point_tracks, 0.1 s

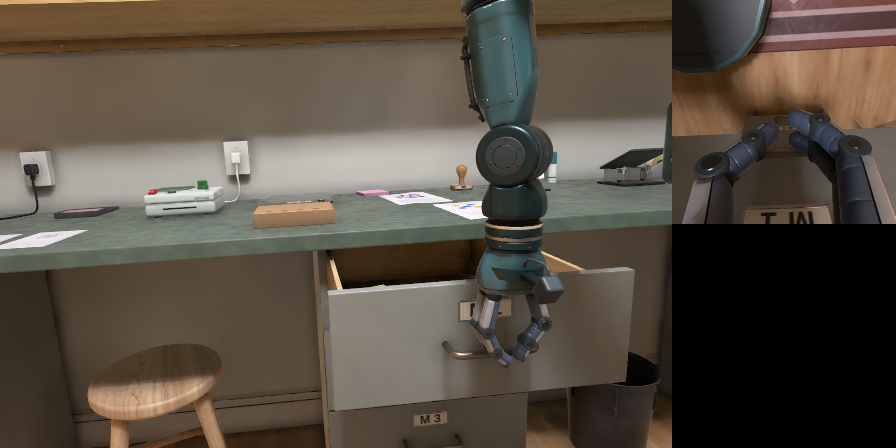R 204 149 491, 5 98 18, -100 7 -7, 6, tips 0 -11 122, 10 10 123, -10 10 123. Camera 336, -5 -98 -18
0: (511.6, 250.4, 0.469)
1: (520.0, 348.7, 0.492)
2: (498.8, 350.7, 0.490)
3: (0.000, -0.011, 0.122)
4: (0.010, 0.010, 0.123)
5: (-0.010, 0.010, 0.123)

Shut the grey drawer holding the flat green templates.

0: (511.4, 274.1, 0.474)
1: (519.4, 370.3, 0.497)
2: (498.3, 372.3, 0.495)
4: (0.010, 0.010, 0.124)
